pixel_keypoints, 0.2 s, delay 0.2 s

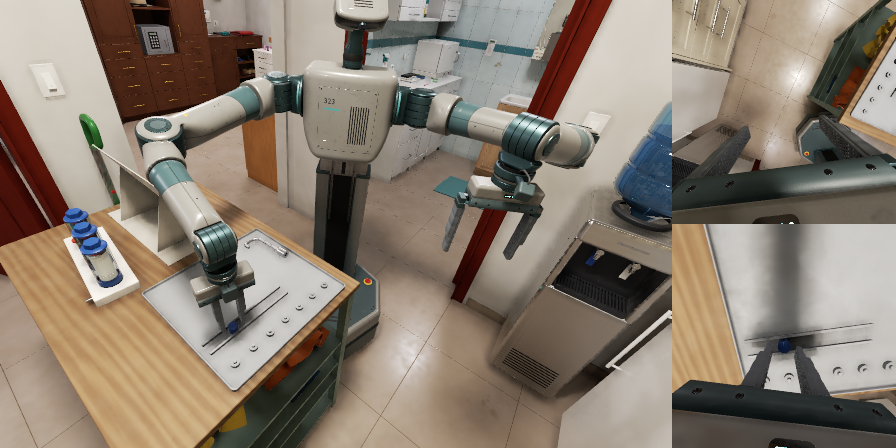R -264 245 779, -7 80 60, 81 -30 50, 40. L 318 55 689, -8 80 60, -99 -13 4, 128. Base. Camera 727, 8 -80 -60

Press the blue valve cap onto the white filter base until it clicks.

R390599513 L660468500 B500500500
